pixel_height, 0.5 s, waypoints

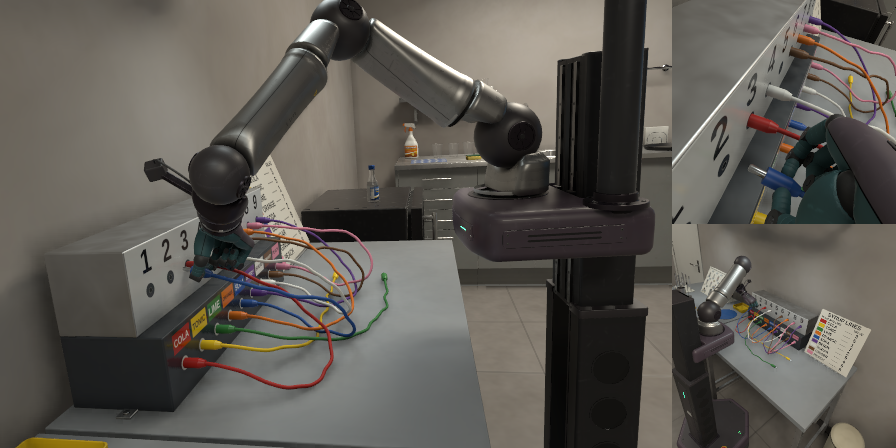R -233 245 774, -42 90 9, 19 0 98, 2, tips 18 34 106, 19 58 108, 6 45 63, -10 43 56, -22 41 51. Base. Camera 416, -1 21 98, 100 7 0

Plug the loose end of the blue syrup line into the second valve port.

R194286158500498501498t502516491i503484490m500500500r500500500l500500500 B500500500
